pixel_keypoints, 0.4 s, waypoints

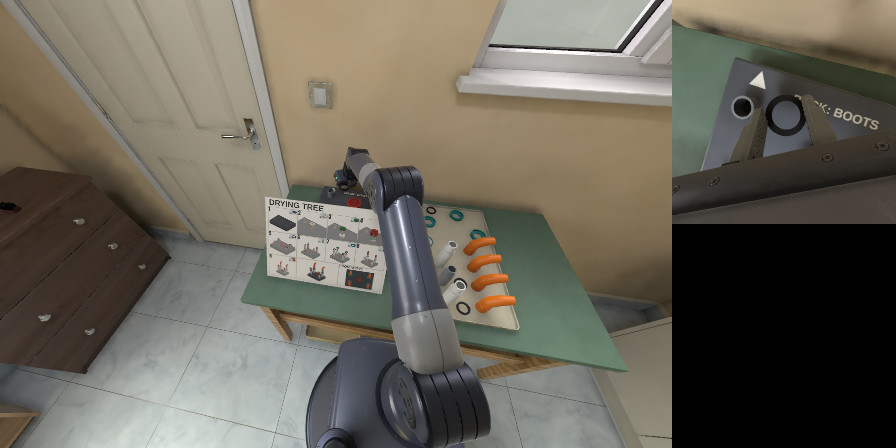R 36 -170 973, -16 22 96, 94 -27 22, 40. Base. Head 10 51. Camera 769, 0 -63 -77

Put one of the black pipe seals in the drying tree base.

R505423506495444507505440504 B500500500
